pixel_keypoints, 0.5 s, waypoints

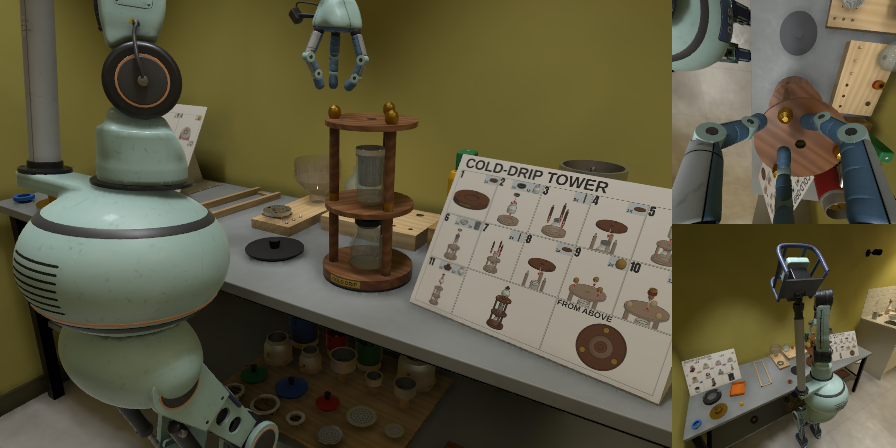R -3 -269 985, -6 95 32, 84 -13 53, 44, tips 0 -30 146, 26 15 147, -26 15 146. Base. Camera 473, 0 -94 -34

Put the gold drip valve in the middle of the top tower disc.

R517190590509284577520282590t500500500i500500500m500500500 B500500500
